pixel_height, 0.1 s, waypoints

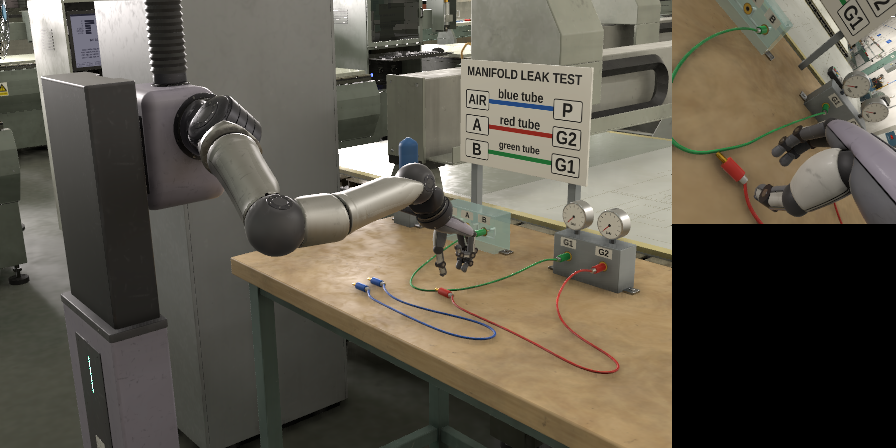R 194 505 1395, -1 100 1, 84 0 54, 30, tips 13 18 105, 20 61 105, 6 61 105, -8 34 55. Base. Camera 569, -1 29 96, 100 4 0

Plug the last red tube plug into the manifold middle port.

R450278039500501500501t500500500i501500500r500500500 B500500500
